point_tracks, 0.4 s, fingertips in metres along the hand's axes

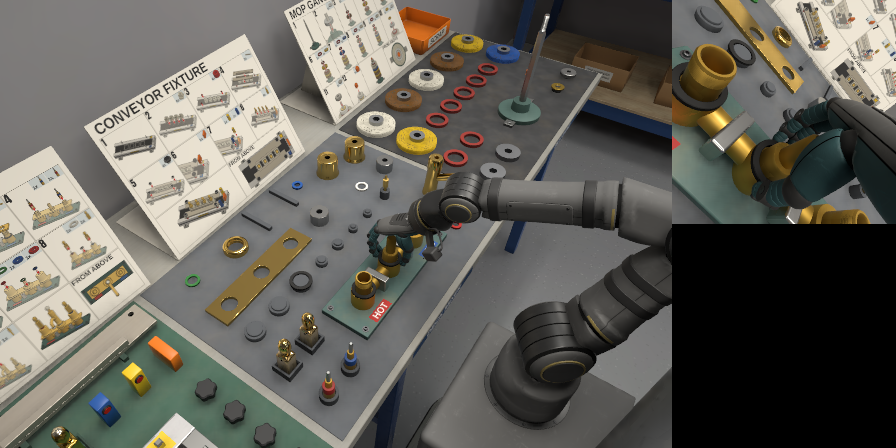R 100 58 952, 0 69 72, -86 -37 36, 39, tips 13 12 105, 20 64 105, 6 63 106. Base. Camera 779, -1 -69 -72
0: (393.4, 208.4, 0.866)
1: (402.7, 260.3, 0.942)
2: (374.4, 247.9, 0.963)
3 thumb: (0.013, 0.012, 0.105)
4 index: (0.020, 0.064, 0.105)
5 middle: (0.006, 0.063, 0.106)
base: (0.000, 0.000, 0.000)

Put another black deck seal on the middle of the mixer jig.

0: (393.5, 208.6, 0.866)
1: (405.9, 261.8, 0.940)
2: (371.5, 246.8, 0.965)
3 thumb: (0.013, 0.004, 0.105)
4 index: (0.020, 0.073, 0.105)
5 middle: (0.006, 0.072, 0.106)
